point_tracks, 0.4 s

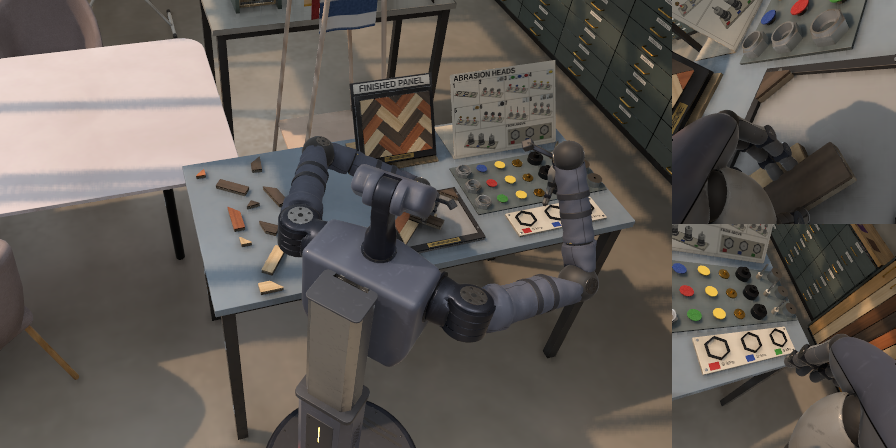R 581 -94 1757, -5 69 72, 52 -59 61, 96, tips 15 -12 123, 21 106 124, 4 106 125, -13 107 122, -28 104 102. L 293 -23 2105, -5 69 72, -47 62 -63, 30, tips 15 -24 124, 24 -69 125, 6 -69 126, -10 -42 56, -22 -42 51. Base. Camera 1530, 5 -69 -72
0: (565.4, 153.5, 1.671)
1: (544.9, 200.5, 1.722)
2: (558.9, 176.1, 1.792)
3: (0.015, -0.012, 0.123)
4: (0.021, 0.106, 0.124)
5: (0.004, 0.106, 0.125)
6: (-0.013, 0.107, 0.122)
7: (-0.028, 0.104, 0.102)
10: (432.0, 188.3, 2.019)
11: (423.3, 220.5, 2.089)
12: (429.2, 210.9, 2.121)
13: (0.015, -0.024, 0.124)
14: (0.024, -0.069, 0.125)
15: (0.006, -0.069, 0.126)
16: (-0.010, -0.042, 0.056)
17: (-0.022, -0.042, 0.051)
base: (0.000, 0.000, 0.000)

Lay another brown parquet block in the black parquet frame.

10: (431.9, 189.5, 2.021)
11: (424.1, 220.2, 2.096)
12: (428.3, 213.5, 2.118)
13: (0.017, -0.043, 0.120)
14: (0.023, -0.060, 0.123)
15: (0.006, -0.058, 0.122)
16: (-0.010, -0.042, 0.057)
